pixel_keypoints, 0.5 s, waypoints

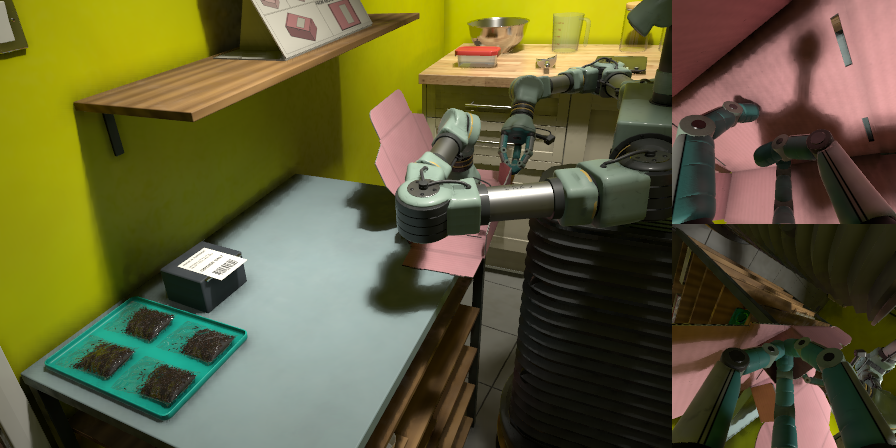R 461 -144 1379, -24 93 -27, -34 -34 -88, 0, tips 0 -5 146, 6 2 146, -4 3 147. L 293 -21 1249, 17 73 66, -39 67 -64, 49, tips 0 -22 116, 31 -19 145, -33 -20 147. Base. Camera 1413, -8 -88 -48

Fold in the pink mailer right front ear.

R666355486659425506657409474t500530477i463480463m536478460 L621431505620504504625478501t500500500i500500501m499501501 B500500500
